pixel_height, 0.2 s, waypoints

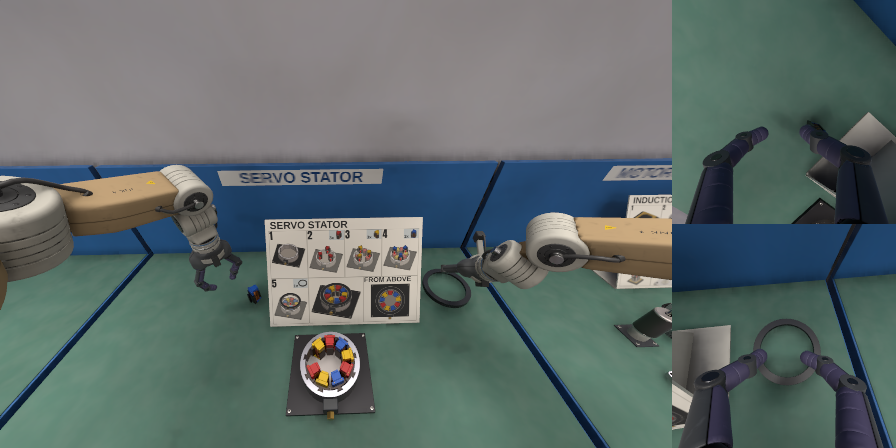R 345 488 424, 8 79 61, 99 0 -13, 38, tips 0 -28 146, 0 27 147. L -316 501 403, -8 99 9, 72 0 69, 36, tips 0 26 146, 0 -26 147. Base. Head -1 37. Camera 611, 0 60 80, 100 0 0

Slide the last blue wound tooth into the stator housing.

R457271122500500500501t500499500i500501500 L222280110500500500500i500500500 B517488502
